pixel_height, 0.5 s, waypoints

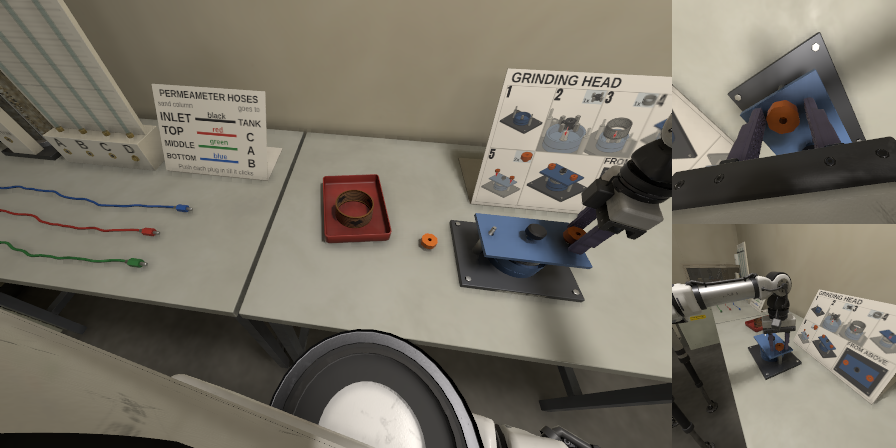R 449 389 278, 0 100 0, -45 0 -89, 46. Base. Camera 490, 0 78 62, 100 0 0

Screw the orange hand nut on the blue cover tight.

R577235101500367500500 B500500500
